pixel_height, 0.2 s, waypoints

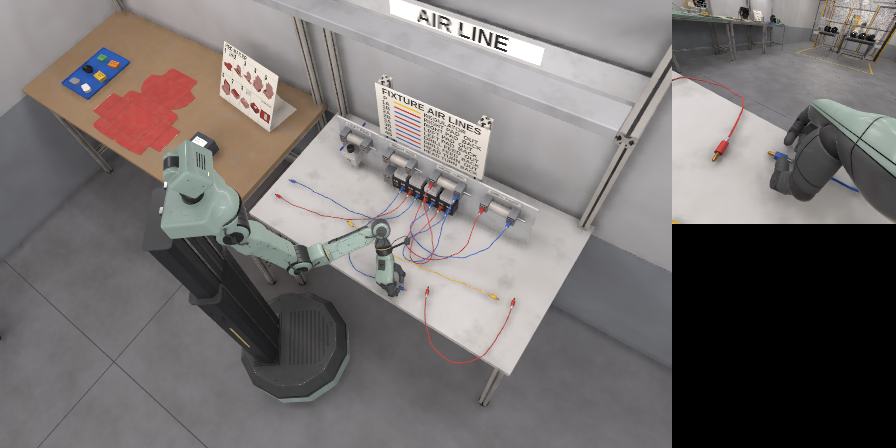R -28 1906 795, 40 90 -19, -41 -1 -91, 12, tips 22 34 129, 23 79 131, 8 53 89, -13 49 79. Base. Camera 1925, -13 86 50, 99 15 0

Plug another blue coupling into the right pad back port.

R399287012500500500501t500500500i500500500m499500500r500500500 B500500500
